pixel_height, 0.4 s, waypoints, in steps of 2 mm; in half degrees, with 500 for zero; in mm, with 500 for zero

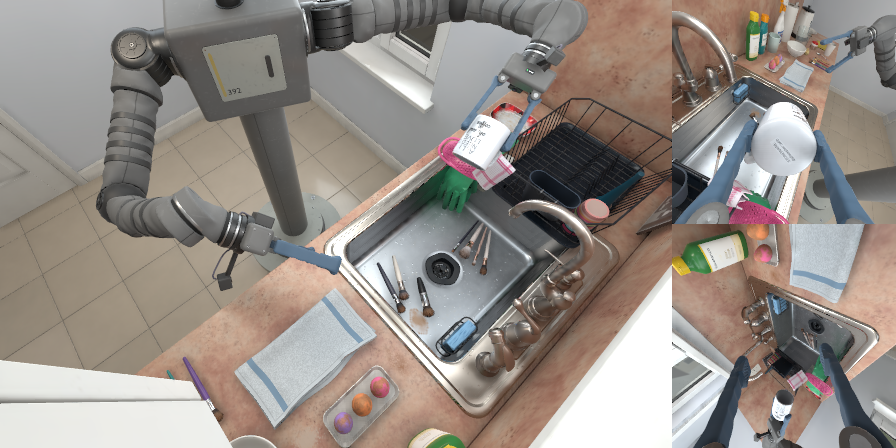R -47 613 244, 82 56 -8, -47 75 47, 107. L 321 568 519, -51 59 -63, -83 -15 53, 83. Camera 1745, -2 89 46, 100 2 0

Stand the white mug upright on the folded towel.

R363207580509470468510 L451140591459517522490
